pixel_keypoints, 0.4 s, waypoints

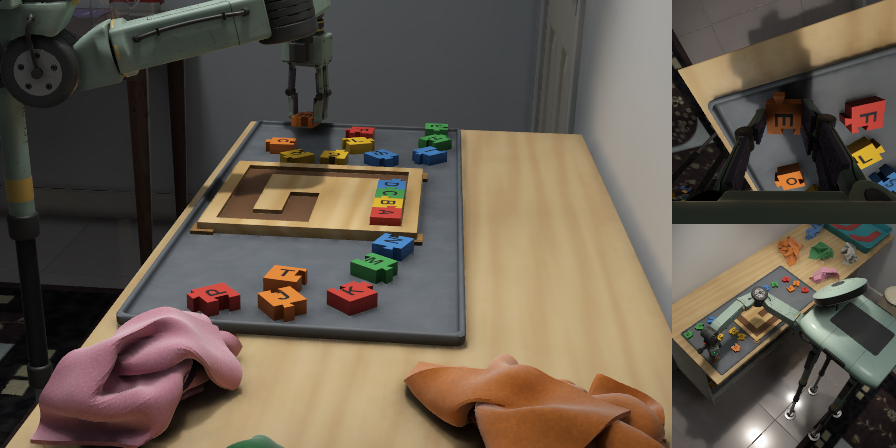R -56 -218 1979, -1 94 34, 93 14 -35, 42. Base. Camera 517, 1 -94 -34

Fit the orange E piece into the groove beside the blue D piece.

R472209490460302489485306491 B500500500
